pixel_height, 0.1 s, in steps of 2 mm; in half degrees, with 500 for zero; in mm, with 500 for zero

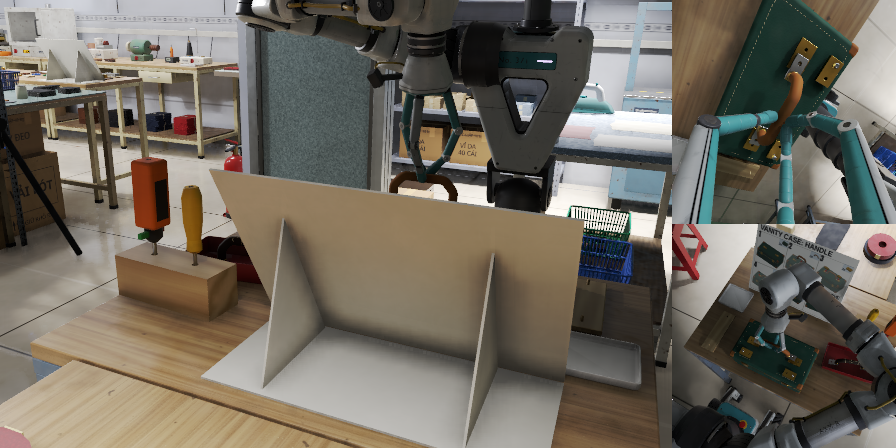R 156 255 1024, 7 98 17, 42 -18 89, 8, tips 0 -16 199, 5 6 197, -4 6 197. Camera 1222, 0 32 95, 100 -1 0

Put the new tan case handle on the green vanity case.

R425174482501501499492t500514495i493489495m507489495
